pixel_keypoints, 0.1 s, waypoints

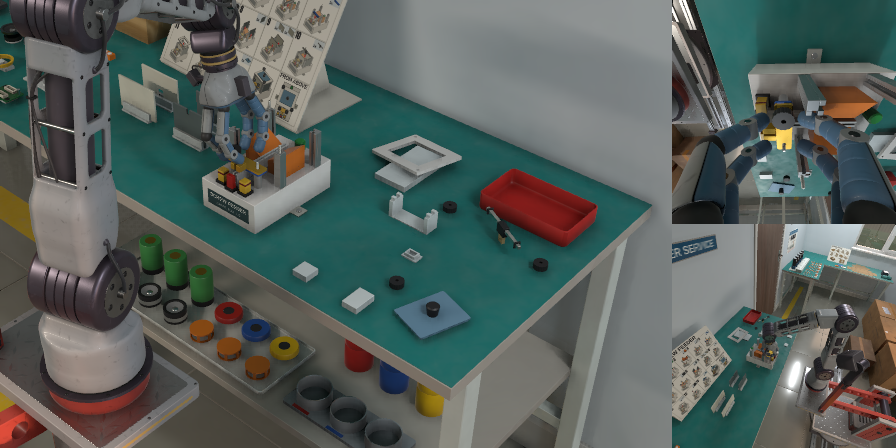R -163 -129 1815, 18 88 45, 64 -45 62, 31, tips 18 -23 146, 18 24 147, -18 23 146, -18 -23 147. Base. Camera 1100, 2 -80 -59

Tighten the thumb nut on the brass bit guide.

R389289500395395501414379499t500500500i500498500m500499500r500501500 B500500500
